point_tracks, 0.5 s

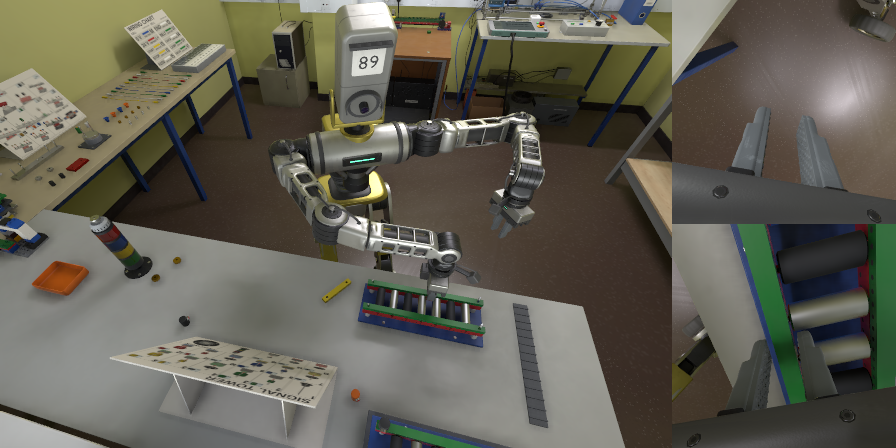R 277 197 909, 4 67 74, -24 73 -65, 24. L 495 18 951, 3 67 74, -31 -70 65, 24. Base. Camera 1665, -4 -67 -74
0: (438.9, 267.3, 0.820)
1: (430.6, 284.2, 0.924)
2: (430.0, 297.5, 0.895)
10: (513.3, 200.3, 0.862)
11: (493.3, 223.9, 0.965)
12: (502.8, 234.2, 0.937)
base: (0.000, 0.000, 0.000)

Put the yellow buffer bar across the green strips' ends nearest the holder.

0: (416.7, 258.5, 0.801)
1: (410.8, 276.7, 0.905)
2: (409.6, 290.0, 0.876)
10: (501.7, 203.6, 0.861)
11: (481.3, 225.3, 0.969)
12: (493.9, 238.9, 0.931)
